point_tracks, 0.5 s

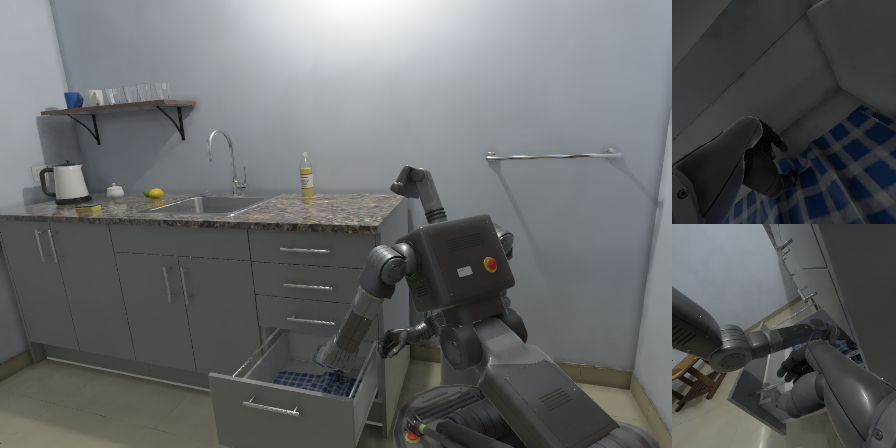R 173 442 1356, -57 54 -61, -77 -11 62, 21, tips 15 28 124, 21 64 125, 4 65 125, -12 65 122, -28 67 109. L 17 651 1703, 12 91 39, -33 41 -85, 19, tips 15 -23 124, 15 -70 125, 6 -44 74, -10 -41 65, -21 -40 59. Camera 1250, -6 -97 -24
0: (401.7, 326.9, 1.429)
1: (390.5, 353.4, 1.343)
2: (380.3, 349.6, 1.369)
3: (0.015, 0.028, 0.124)
4: (0.021, 0.064, 0.125)
5: (0.004, 0.065, 0.125)
6: (-0.012, 0.065, 0.122)
7: (-0.028, 0.067, 0.109)
10: (335.7, 352.0, 1.656)
11: (337.5, 377.1, 1.687)
12: (340.4, 370.5, 1.720)
13: (0.015, -0.023, 0.124)
14: (0.015, -0.070, 0.125)
15: (0.006, -0.044, 0.074)
16: (-0.010, -0.041, 0.065)
17: (-0.021, -0.040, 0.059)

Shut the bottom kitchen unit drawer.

3: (0.015, 0.029, 0.124)
7: (-0.028, 0.067, 0.110)
10: (333.3, 349.9, 1.643)
11: (336.2, 373.4, 1.685)
12: (339.1, 366.4, 1.715)
16: (-0.010, -0.040, 0.066)
17: (-0.021, -0.039, 0.059)
